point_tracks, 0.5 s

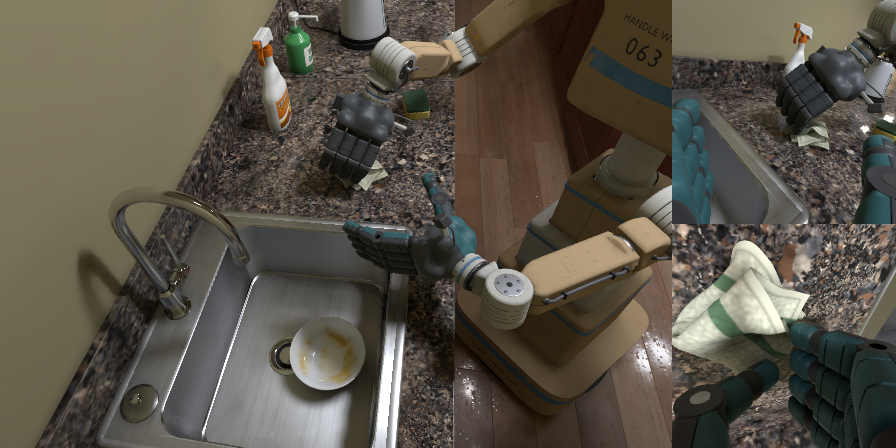R 15 -143 1062, -38 73 57, -13 57 -81, 9, tips 0 -19 180, 43 16 183, 14 16 183, -14 16 183, -43 16 183. L 118 -22 864, -56 -53 64, 76 -63 15, 156, tips 0 97 180, 43 -93 183, 14 -93 183, -14 -93 183, -43 -93 183. Camera 1650, -8 -64 -77
0: (362.2, 120.4, 0.993)
1: (342.1, 160.6, 1.074)
2: (340.6, 166.2, 1.050)
3: (0.000, -0.019, 0.180)
4: (0.043, 0.016, 0.183)
5: (0.014, 0.016, 0.183)
6: (-0.014, 0.016, 0.183)
7: (-0.043, 0.016, 0.183)
10: (438.8, 246.3, 0.788)
11: (428.1, 184.0, 0.878)
12: (361.2, 240.6, 0.851)
13: (0.000, 0.097, 0.180)
14: (0.043, -0.093, 0.183)
15: (0.014, -0.093, 0.183)
16: (-0.014, -0.093, 0.183)
17: (-0.043, -0.093, 0.183)

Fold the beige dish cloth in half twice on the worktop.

0: (358.3, 121.9, 0.987)
1: (341.1, 159.0, 1.080)
2: (339.7, 169.0, 1.048)
3: (0.000, -0.026, 0.180)
4: (0.043, 0.023, 0.183)
5: (0.014, 0.023, 0.183)
6: (-0.014, 0.023, 0.183)
7: (-0.043, 0.023, 0.183)
10: (438.8, 246.4, 0.788)
11: (428.1, 184.0, 0.878)
12: (361.2, 240.6, 0.852)
